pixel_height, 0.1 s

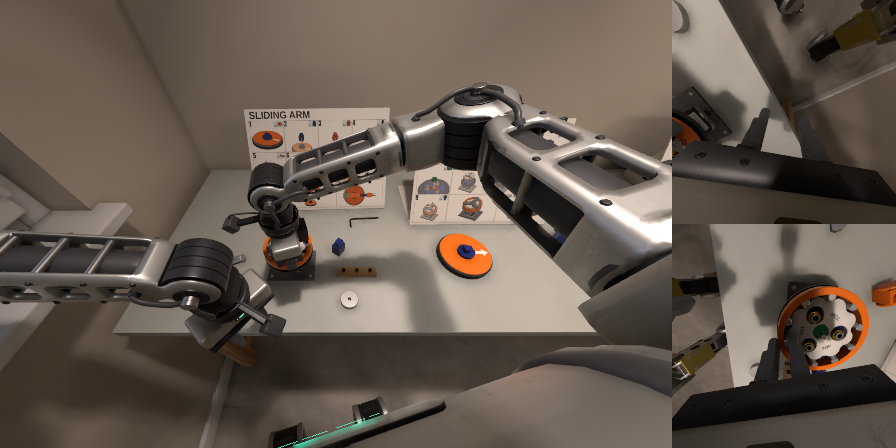R -100 429 269, -1 100 2, -31 -2 95, 14. L -156 438 129, 0 100 0, -64 0 -77, 40. Base. Head -14 49. Camera 530, 0 75 66, 100 0 0

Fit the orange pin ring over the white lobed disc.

R290260101500500500510 L251327092
